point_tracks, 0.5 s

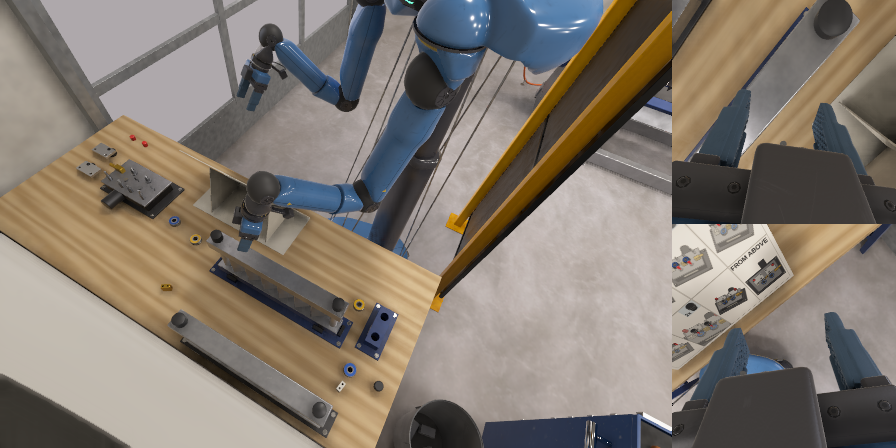R -313 -431 1138, -50 67 55, -54 -73 41, 70. L -254 38 909, -40 54 74, -3 -82 57, 58. Base. Camera 1884, 9 -54 -84
0: (257.8, 67.5, 1.072)
1: (250.8, 107.2, 1.119)
2: (239.8, 92.3, 1.157)
10: (252.9, 212.3, 0.820)
11: (245.6, 224.9, 0.932)
12: (242.0, 248.6, 0.887)
base: (0.000, 0.000, 0.000)

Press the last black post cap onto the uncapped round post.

0: (257.7, 67.5, 1.072)
1: (250.8, 107.2, 1.119)
2: (239.8, 92.3, 1.157)
10: (290.3, 209.2, 0.818)
11: (271.6, 225.7, 0.917)
12: (276.8, 248.9, 0.875)
